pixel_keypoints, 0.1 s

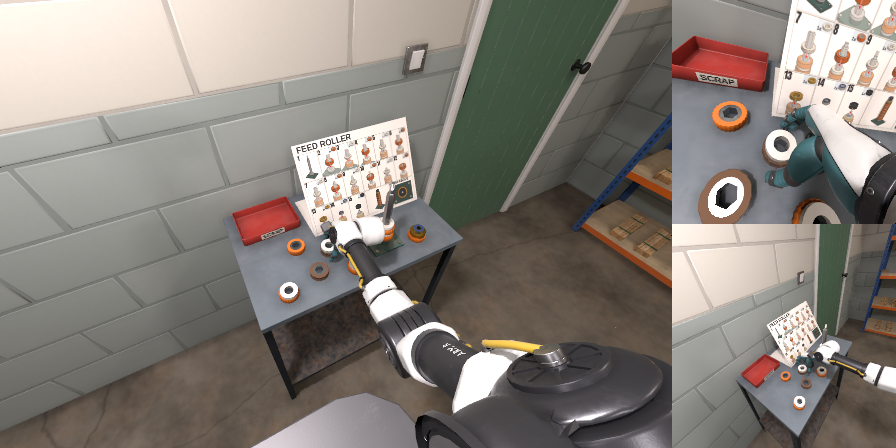R -19 72 938, -36 68 64, -15 -72 68, 77, tips 15 1 124, 24 91 126, 7 96 124, -10 41 63, -22 39 58. Base. Head -26 46. Camera 753, 0 -68 -73

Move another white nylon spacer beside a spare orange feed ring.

R502491493495547500490516493t500500500i500500500m500496500r500500502l500500500 B500500500
